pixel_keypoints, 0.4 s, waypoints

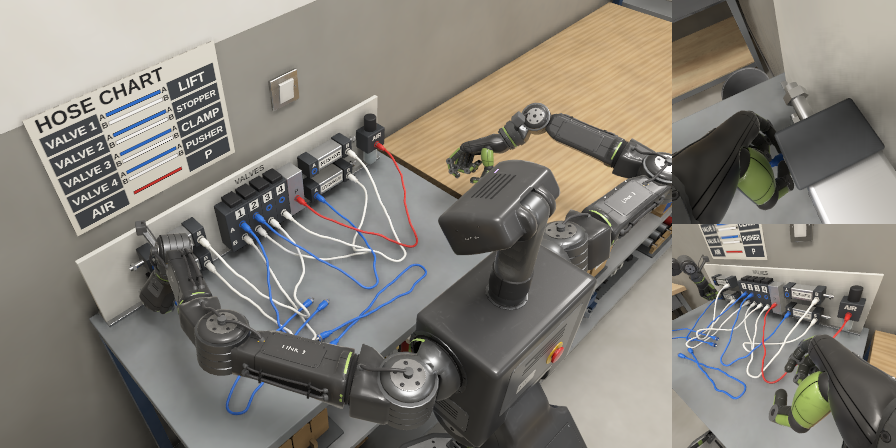R 310 -101 1469, -33 93 12, -84 -36 41, 14, tips 17 27 106, 17 68 108, 6 43 74, -10 40 66, -21 39 60. L -396 165 1427, 11 24 97, 68 -72 10, 2, tips 15 -34 106, 19 -58 109, 6 -45 63, -10 -44 55, -22 -42 51. Base. Camera 1147, -4 -71 -70

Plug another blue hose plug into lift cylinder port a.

R644366500633441499617432501t500499500i500500500m500500500r500500500l501500500 L312592499334598500330605500t506484491i503517488m500500500r500500500l501500501 B500500500
